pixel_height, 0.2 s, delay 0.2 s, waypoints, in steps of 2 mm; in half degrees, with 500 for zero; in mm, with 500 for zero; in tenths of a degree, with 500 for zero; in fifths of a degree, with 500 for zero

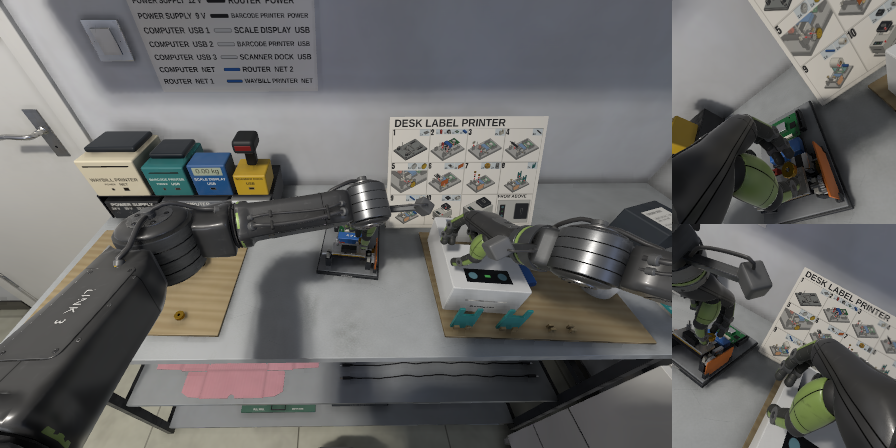R 229 409 357, -26 94 23, -8 -26 96, 29, tips 15 25 125, 23 69 125, 6 69 125, -10 40 66, -22 39 59. L 62 469 444, 2 100 2, 4 2 -100, 23, tips 15 -28 124, 24 -66 125, 6 -66 125, -10 -41 65, -22 -40 57. Base. Head 0 43. Camera 1381, 0 69 72, 100 0 0

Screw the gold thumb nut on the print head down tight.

R452249486500499500500t500500500i500500500m499499500r500500499l500500500 L362237456499413502491t500495500i500505500m500504501r500500500l500500502 B500499500
